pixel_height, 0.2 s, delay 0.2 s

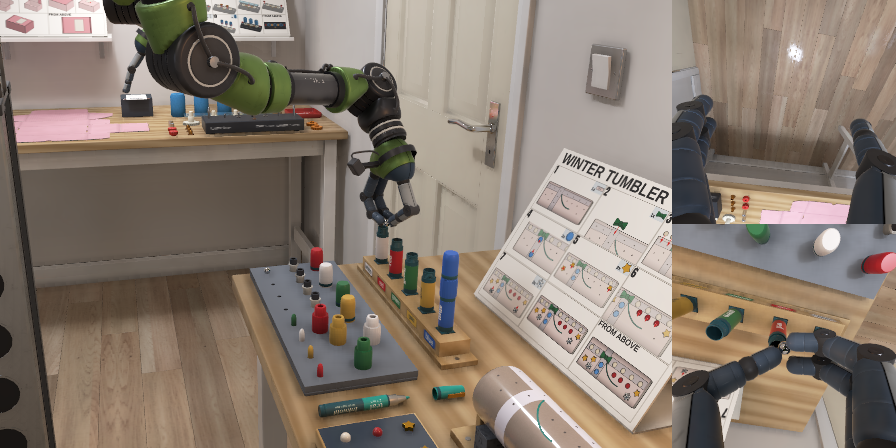R 101 405 1154, 0 100 0, -59 0 81, 3, tips 0 -11 128, 12 11 130, -12 9 129. L -472 280 1875, 0 100 0, -93 0 -36, 126, tips 0 75 145, 12 -74 147, -12 -74 147. Base. Camera 519, 1 33 94, 100 -2 0

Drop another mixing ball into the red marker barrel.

R398231102500500500498t500501500i500498499m500501500 L155086238500500500500 B500500500
